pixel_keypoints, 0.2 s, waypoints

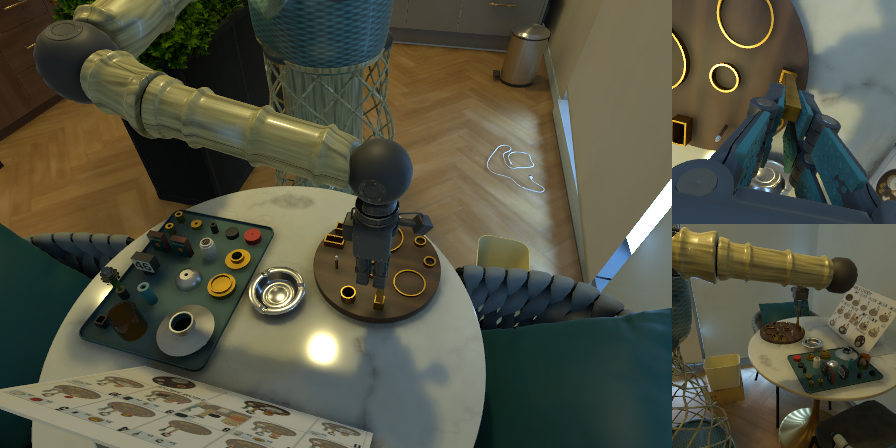R 64 87 685, 3 68 73, -27 71 -65, 11. Camera 1431, -3 -69 -72

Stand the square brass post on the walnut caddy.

R538505504537564501534582506
